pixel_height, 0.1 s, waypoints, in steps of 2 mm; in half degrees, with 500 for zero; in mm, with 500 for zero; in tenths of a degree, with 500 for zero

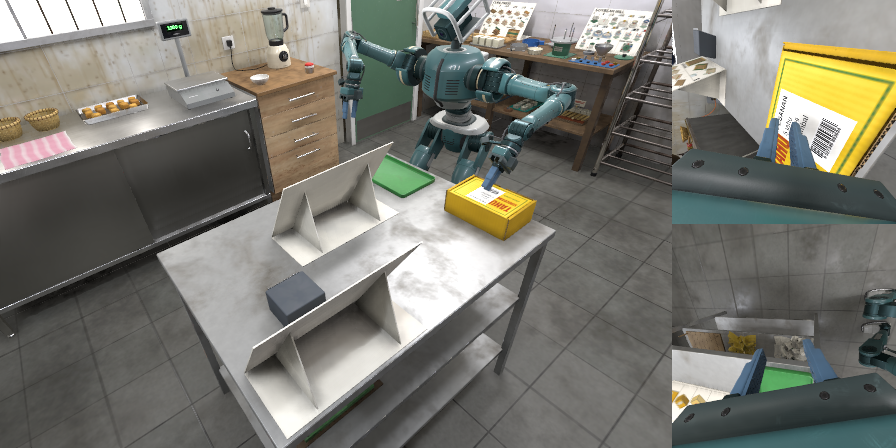R 19 654 1685, -16 97 -19, 63 25 73, 52. L 458 694 1097, -54 71 -45, 55 71 45, 16. Base. Camera 1634, -4 60 80, 100 6 0

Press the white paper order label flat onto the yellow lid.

R348114490500500501501 L487188460500500500500 B500500500
